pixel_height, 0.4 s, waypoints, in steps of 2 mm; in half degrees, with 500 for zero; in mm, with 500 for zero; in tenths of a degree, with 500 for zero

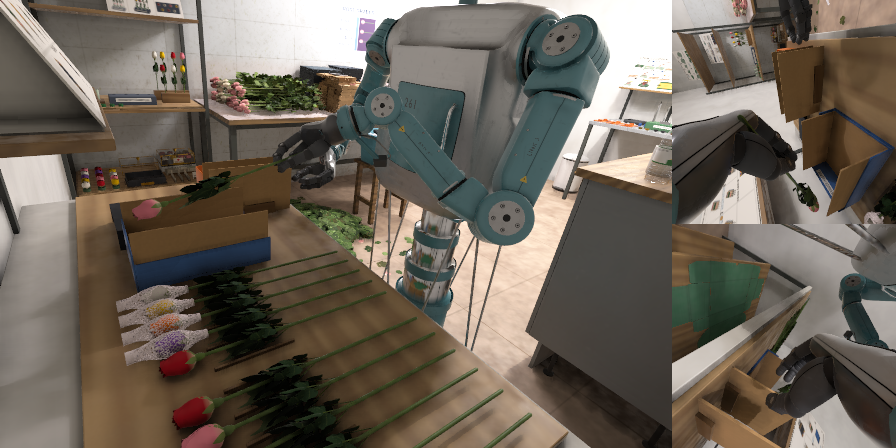R -71 330 940, -81 26 -52, 55 4 -84, 29, tips 15 24 124, 21 68 125, 4 69 125. L -89 216 699, -70 55 -45, 54 0 -84, 0, tips 14 -42 124, 22 -49 125, 4 -51 125. Base. Camera 1219, 3 43 90, 100 -7 0

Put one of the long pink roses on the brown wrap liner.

R300180445500500500499t500500500i500500500m500500500 L282200464499498502500t503492497i499507497m500503499
